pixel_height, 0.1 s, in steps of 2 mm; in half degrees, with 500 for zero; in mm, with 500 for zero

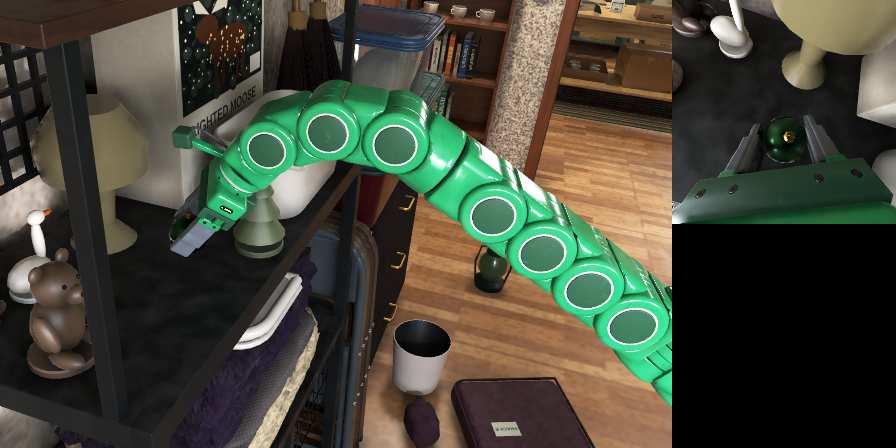R -187 476 772, -61 78 12, -11 -23 97, 55. Camera 1734, 4 50 86, 100 -7 0

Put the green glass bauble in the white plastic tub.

R188217640500500500499
